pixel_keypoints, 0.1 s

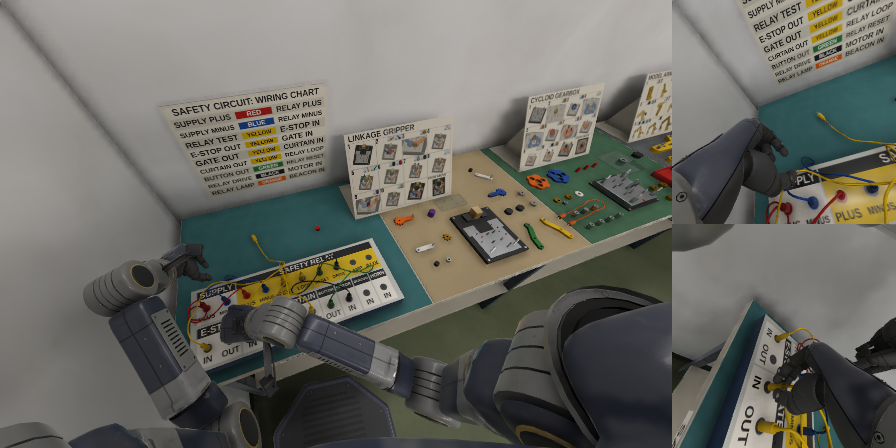R -215 261 599, -6 36 93, -100 4 -8, 6, tips 16 36 125, 25 55 125, 5 59 127, -10 43 56, -22 42 51. L -330 118 616, 22 50 83, 49 68 -54, 12, tips 15 -28 125, 15 -66 126, 6 -44 74, -10 -40 66, -22 -39 60. Base. Head -11 52. Camera 708, 0 -62 -78

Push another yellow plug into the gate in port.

R394651496419653491404655491t500497499i500504499m500503499r500499500l501499501 L332539499371574503369563496t500500500i500501500m500500500r500500500l500500500 E500500
